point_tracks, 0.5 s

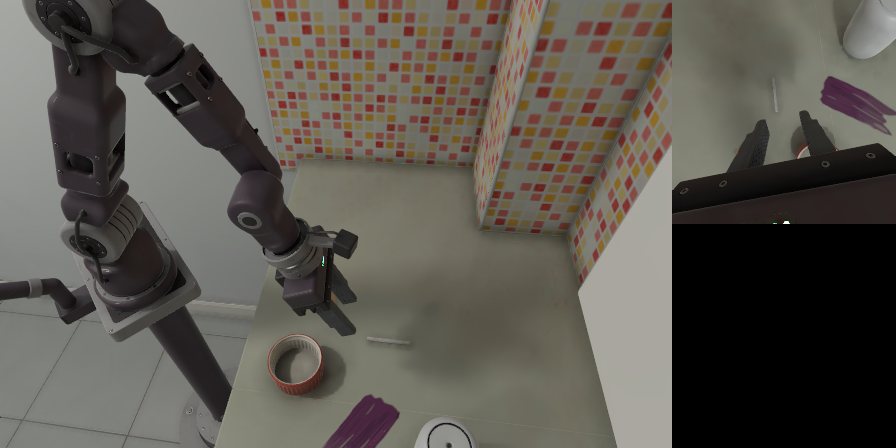R 16 135 679, 42 62 66, -5 75 -66, 44. Camera 721, -5 -67 -74
0: (309.0, 268.2, 0.599)
1: (346.0, 293.5, 0.700)
2: (344.6, 330.3, 0.658)

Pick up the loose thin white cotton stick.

0: (335.5, 283.4, 0.668)
1: (375.2, 307.0, 0.757)
2: (372.0, 339.0, 0.718)
